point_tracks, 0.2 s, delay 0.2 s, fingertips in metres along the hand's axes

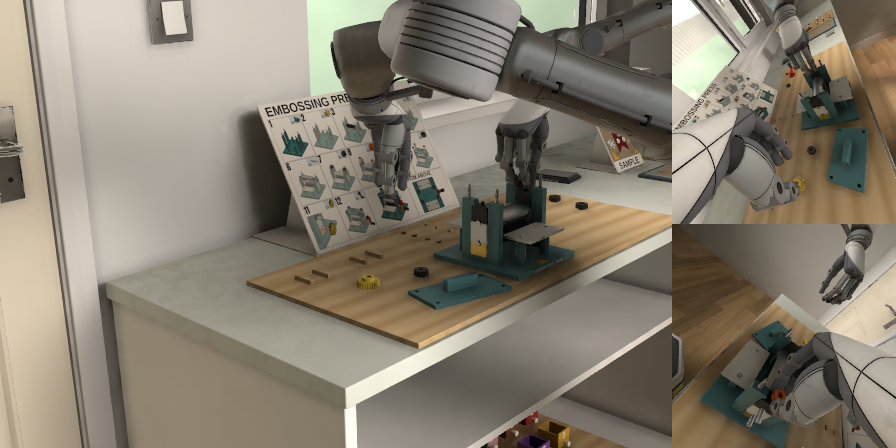R 334 -82 1541, 5 95 30, -71 25 -65, 12, tips 16 36 135, 26 63 135, 6 64 135, -11 44 70. L 86 -59 1308, 3 96 29, -27 29 -92, 29, tips 15 -28 134, 25 -74 135, 7 -74 135, -12 -75 131. Base. Camera 1281, -3 -96 -29
0: (525.6, 108.8, 1.505)
1: (529.7, 174.4, 1.552)
2: (519.4, 178.2, 1.531)
3 thumb: (0.016, 0.036, 0.135)
4 index: (0.026, 0.063, 0.135)
5 middle: (0.006, 0.064, 0.135)
6 ring: (-0.011, 0.044, 0.070)
10: (391.6, 103.6, 1.273)
11: (389.1, 187.7, 1.285)
12: (396.0, 179.5, 1.331)
13 thumb: (0.015, -0.028, 0.134)
14 index: (0.025, -0.074, 0.135)
15 middle: (0.007, -0.074, 0.135)
16 ring: (-0.012, -0.075, 0.131)
base: (0.000, 0.000, 0.000)

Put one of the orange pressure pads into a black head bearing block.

0: (525.6, 112.0, 1.507)
1: (529.4, 177.6, 1.553)
2: (519.7, 181.2, 1.533)
3 thumb: (0.016, 0.038, 0.134)
4 index: (0.025, 0.062, 0.135)
5 middle: (0.007, 0.063, 0.135)
6 ring: (-0.011, 0.044, 0.069)
10: (391.7, 103.5, 1.273)
11: (389.2, 187.6, 1.285)
12: (396.1, 179.4, 1.331)
13 thumb: (0.015, -0.029, 0.134)
15 middle: (0.007, -0.075, 0.135)
